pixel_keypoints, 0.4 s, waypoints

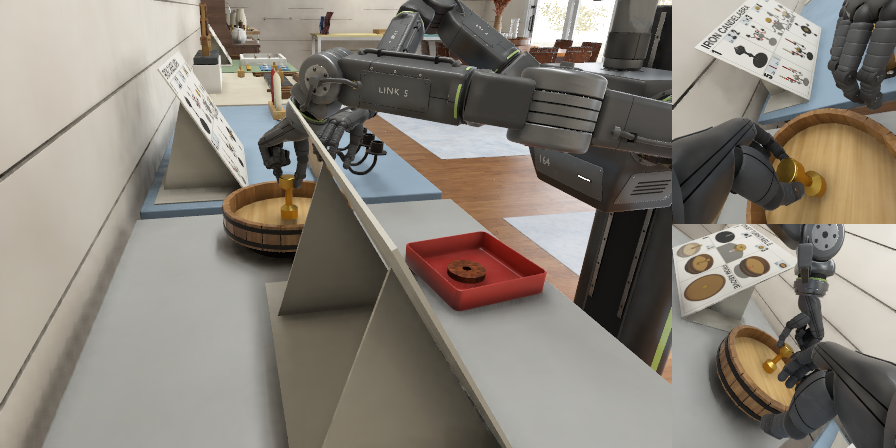R 5 -117 898, -23 96 14, -58 -2 -81, 40, tips 13 13 105, 18 65 105, 4 65 105, -10 65 102, -23 68 92. L -80 -74 800, -2 91 41, 80 26 -55, 14, tips 14 -21 105, 14 -57 105, 6 -37 53, -8 -35 48, -18 -35 43. Base. Camera 366, 1 -91 -41

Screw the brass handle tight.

R516310500511408503491402497t500500500i500500499m500500500r500500500l500500500 L450323500458435500446429499t500501500i500499500m500500500r499500499l500501500 B500500500
